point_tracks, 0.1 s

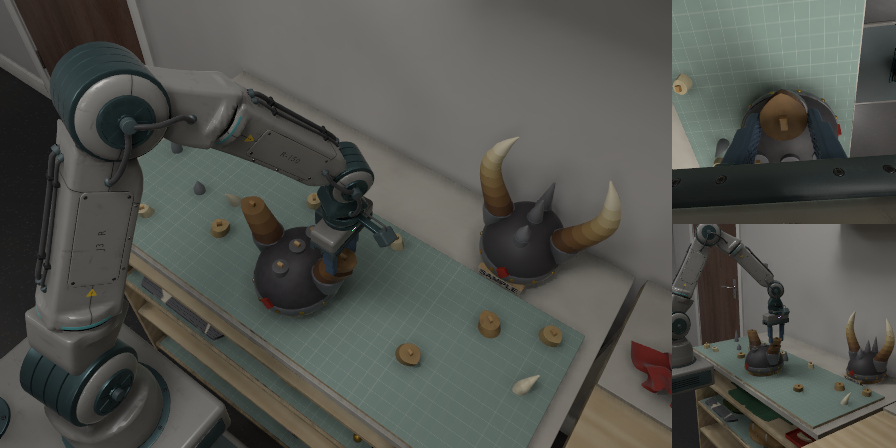R 8 58 1015, -2 60 80, -60 64 -48, 47. Base. Camera 1042, 2 -60 -80
0: (341.6, 214.6, 0.919)
1: (350.9, 243.6, 1.031)
2: (328.3, 268.7, 0.999)
base: (0.000, 0.000, 0.000)

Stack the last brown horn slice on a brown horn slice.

0: (341.5, 216.5, 0.923)
1: (349.1, 247.1, 1.033)
2: (330.1, 268.3, 1.006)
